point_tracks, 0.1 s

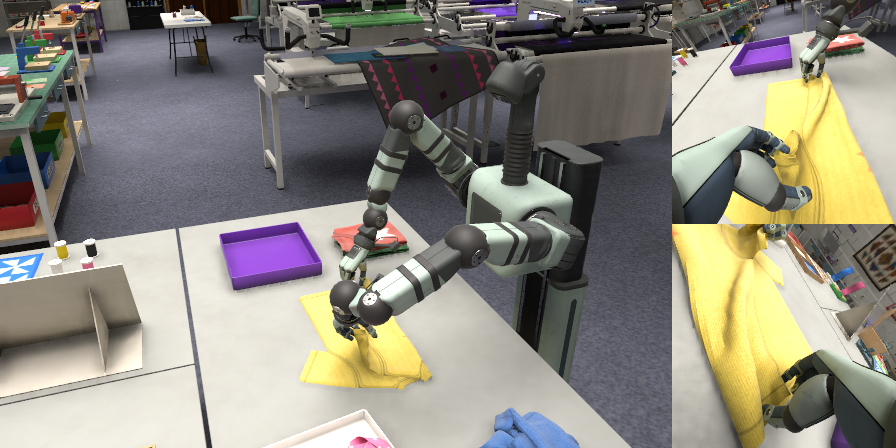R 54 177 1642, 7 88 46, -79 33 -52, 19, tips 12 17 104, 13 61 105, 5 36 63, -9 34 56. L 65 249 1330, 57 65 51, 65 3 -76, 46, tips 13 -10 105, 18 -69 105, 3 -69 106, -11 -69 102. Base. Camera 893, -3 -90 -44
0: (351.6, 248.6, 1.587)
1: (359.0, 282.2, 1.652)
2: (348.5, 287.5, 1.632)
3: (0.012, 0.017, 0.104)
4: (0.013, 0.061, 0.105)
5: (0.005, 0.036, 0.063)
6: (-0.009, 0.034, 0.056)
10: (333.7, 300.8, 1.269)
11: (373.2, 333.3, 1.304)
12: (353.6, 328.3, 1.355)
13: (0.013, -0.010, 0.105)
14: (0.018, -0.069, 0.105)
15: (0.003, -0.069, 0.106)
16: (-0.011, -0.069, 0.102)
base: (0.000, 0.000, 0.000)

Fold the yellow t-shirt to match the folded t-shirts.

0: (351.7, 248.7, 1.587)
1: (358.6, 282.5, 1.651)
2: (349.1, 287.3, 1.633)
3: (0.012, 0.020, 0.104)
4: (0.013, 0.059, 0.105)
5: (0.005, 0.037, 0.063)
6: (-0.008, 0.034, 0.056)
10: (333.6, 300.8, 1.269)
11: (372.3, 333.1, 1.306)
12: (354.3, 328.6, 1.353)
13: (0.013, -0.013, 0.105)
14: (0.018, -0.067, 0.105)
15: (0.003, -0.067, 0.106)
16: (-0.011, -0.064, 0.102)
